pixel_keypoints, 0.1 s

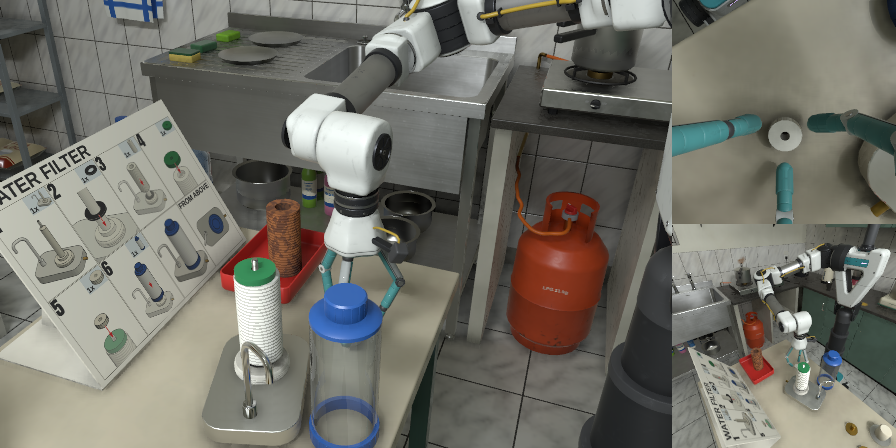R 26 154 926, 0 87 49, -98 9 -17, 45, tips 0 -29 200, 25 15 199, -25 15 199. Camera 618, 0 -87 -49

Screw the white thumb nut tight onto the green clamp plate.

R518559505536655504497661505t500500500i500500500m500499500
